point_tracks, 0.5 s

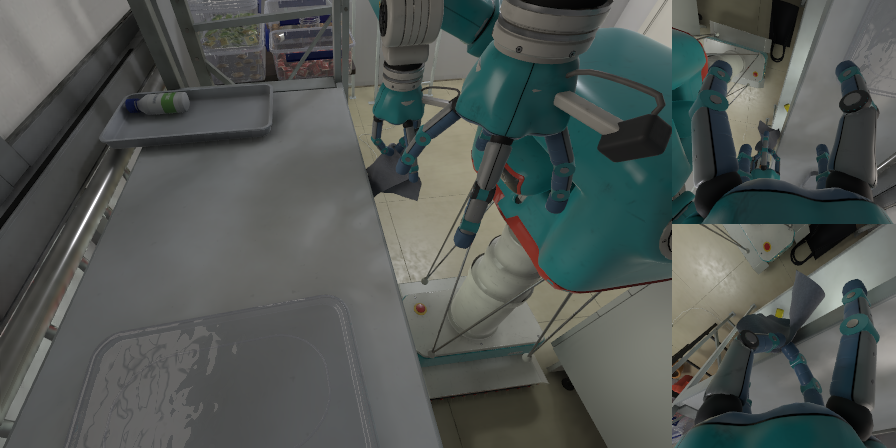R 105 -135 570, 4 64 77, -95 27 -17, 0, tips 0 -7 120, 78 0 121, 0 6 120, -76 0 122. L 139 -41 310, 2 64 77, -39 71 -58, 126, tips 0 72 123, 72 0 123, 0 -72 123, -72 0 123. Camera 1328, -2 -64 -77
0: (400.4, 85.2, 0.478)
1: (397.6, 147.9, 0.572)
2: (387.5, 150.4, 0.569)
3: (0.000, -0.007, 0.120)
4: (0.078, 0.000, 0.121)
5: (0.000, 0.006, 0.120)
6: (-0.076, 0.000, 0.122)
10: (530.6, 54.1, 0.218)
11: (463.6, 235.5, 0.267)
12: (483.1, 140.5, 0.353)
13: (0.000, 0.072, 0.123)
14: (0.072, 0.000, 0.123)
15: (0.000, -0.072, 0.123)
16: (-0.072, 0.000, 0.123)

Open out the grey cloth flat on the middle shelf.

0: (369.6, 99.8, 0.489)
1: (374.4, 157.4, 0.584)
2: (365.0, 161.1, 0.581)
3: (0.000, 0.002, 0.114)
5: (0.000, -0.008, 0.110)
10: (530.5, 54.1, 0.218)
11: (463.6, 235.5, 0.268)
12: (483.1, 140.4, 0.353)
13: (0.000, 0.073, 0.122)
14: (0.073, 0.000, 0.124)
16: (-0.073, 0.000, 0.124)
